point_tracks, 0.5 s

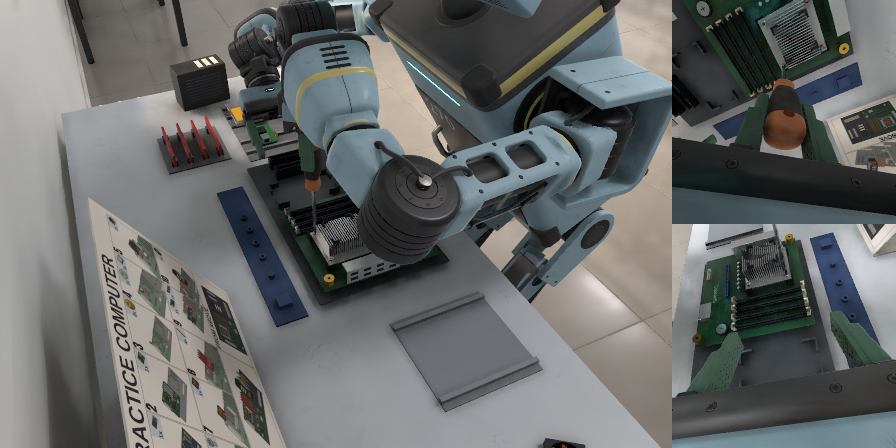R -95 -150 1077, 34 92 -19, -92 28 -29, 90. L -39 -108 909, 1 75 66, -26 64 -73, 31. Base. Camera 732, -2 -75 -66
0: (265.2, 88.8, 1.099)
1: (312.0, 137.5, 1.093)
2: (257.5, 151.2, 1.061)
10: (307.7, 87.4, 0.831)
11: (305.8, 164.4, 0.891)
12: (315.1, 146.9, 0.928)
base: (0.000, 0.000, 0.000)

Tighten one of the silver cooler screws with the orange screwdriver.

0: (264.9, 89.1, 1.099)
1: (311.7, 137.7, 1.092)
2: (257.3, 151.5, 1.060)
10: (307.9, 86.4, 0.831)
11: (307.7, 158.0, 0.902)
12: (313.7, 151.8, 0.916)
